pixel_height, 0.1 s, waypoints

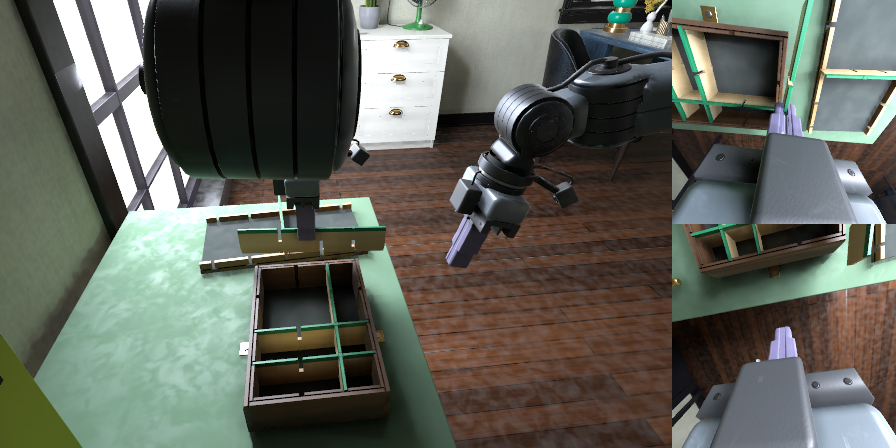R 176 370 447, -25 97 -3, -11 0 99, 0. L -50 395 548, 0 100 0, -3 0 100, 4. Camera 518, 0 57 82, 100 0 0

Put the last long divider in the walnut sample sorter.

R458257148500501500500 L305236123500525500496
